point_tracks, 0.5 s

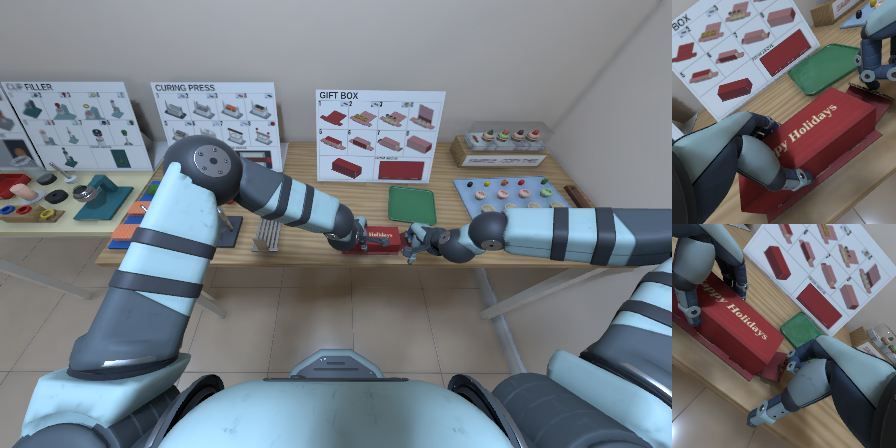R 208 62 648, -17 56 81, 5 -81 58, 49, tips 13 -10 103, 17 35 54, -1 67 103, -9 32 49. L 86 42 676, 31 56 77, -5 81 -58, 58, tips 13 -5 104, 17 -76 105, 3 -76 105, -11 -76 103. Base. Head 0 54. Camera 606, 0 -58 -82
0: (427.6, 220.8, 0.551)
1: (408.5, 255.1, 0.628)
2: (405.2, 234.5, 0.668)
3: (0.013, -0.010, 0.103)
4: (0.017, 0.035, 0.054)
5: (-0.001, 0.067, 0.103)
6: (-0.009, 0.032, 0.049)
10: (353.8, 213.3, 0.584)
11: (364.0, 248.5, 0.653)
12: (363.3, 226.4, 0.698)
13: (0.013, -0.005, 0.104)
14: (0.017, -0.076, 0.105)
15: (0.003, -0.076, 0.105)
16: (-0.011, -0.076, 0.103)
base: (0.000, 0.000, 0.000)
head: (0.000, 0.949)

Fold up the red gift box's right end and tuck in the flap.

0: (433.0, 226.9, 0.570)
1: (413.6, 259.1, 0.648)
2: (410.2, 239.6, 0.686)
3: (0.013, -0.011, 0.103)
5: (0.004, 0.061, 0.106)
6: (-0.009, 0.032, 0.050)
10: (354.2, 213.6, 0.584)
11: (364.2, 246.6, 0.657)
12: (363.7, 228.7, 0.694)
13: (0.016, -0.048, 0.093)
14: (0.017, -0.048, 0.101)
15: (0.003, -0.063, 0.103)
16: (-0.010, -0.070, 0.103)
